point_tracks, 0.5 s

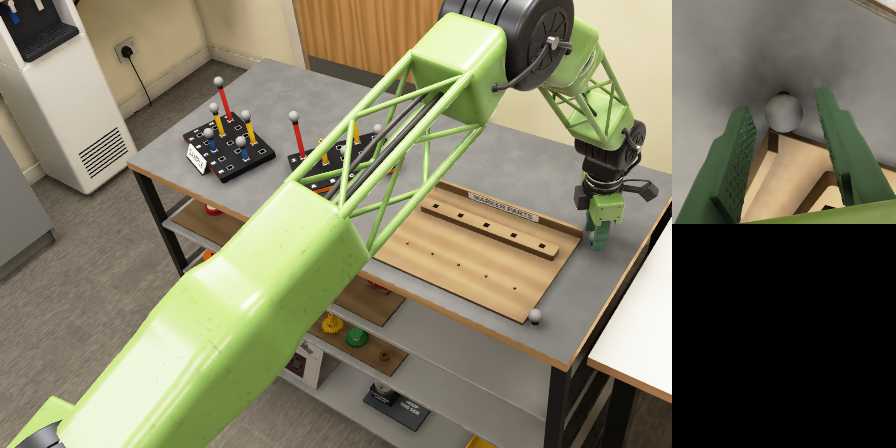R 502 28 1359, 14 72 68, -1 68 -73, 44. Base. Camera 1034, -15 -72 -68
0: (600.9, 190.8, 1.278)
1: (589.7, 226.2, 1.382)
2: (598.3, 249.1, 1.336)
base: (0.000, 0.000, 0.000)

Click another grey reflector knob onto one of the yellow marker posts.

0: (601.0, 191.8, 1.279)
1: (592.5, 234.1, 1.369)
2: (595.7, 242.6, 1.352)
